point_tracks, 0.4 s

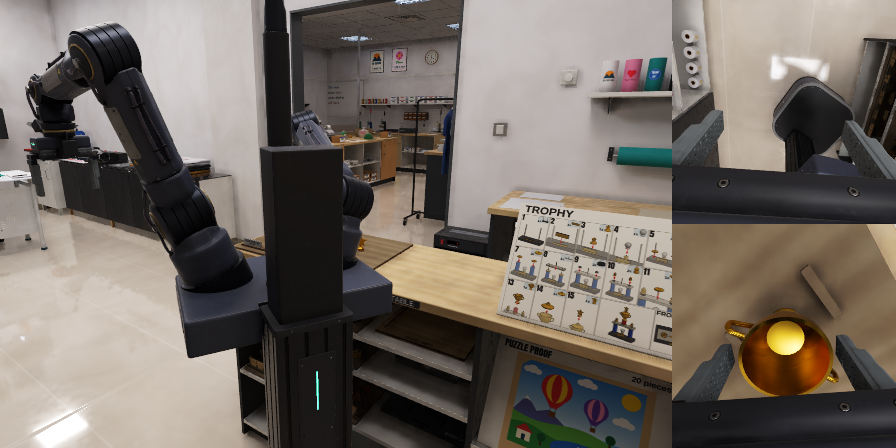R -145 -24 1631, 1 96 26, -36 -24 90, 94. L -645 -89 985, 0 96 27, 58 -22 78, 110. Base. Camera 1361, 0 -96 -27
0: (297.9, 187.4, 1.599)
1: (303.0, 220.4, 1.579)
2: (294.9, 213.8, 1.682)
10: (59.2, 135.7, 0.952)
11: (96.2, 182.6, 1.036)
12: (37.2, 190.6, 0.934)
base: (0.000, 0.000, 0.000)

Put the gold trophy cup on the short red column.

0: (297.8, 187.6, 1.599)
1: (301.4, 219.4, 1.598)
2: (296.2, 215.1, 1.665)
